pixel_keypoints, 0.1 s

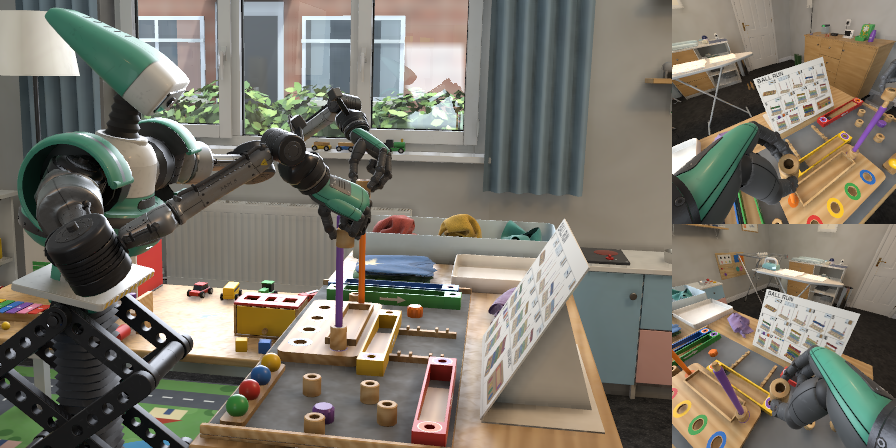R 18 16 1380, -2 74 67, 100 1 2, 14, tips 15 26 124, 15 65 125, 7 45 63, -10 43 56, -22 42 51. L 63 -88 1752, -24 93 -27, -91 -12 39, 24, tips 15 -25 124, 24 -64 126, 6 -64 125, -10 -43 56, -22 -42 51. Base. Camera 549, 1 -98 -19

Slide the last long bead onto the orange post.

R511431500503512500515512500t500510498i501490497m500500500r500499500l500500500 L540376501521448499534450503t502490498i499508498m500502500r500500500l500500500 B500500500
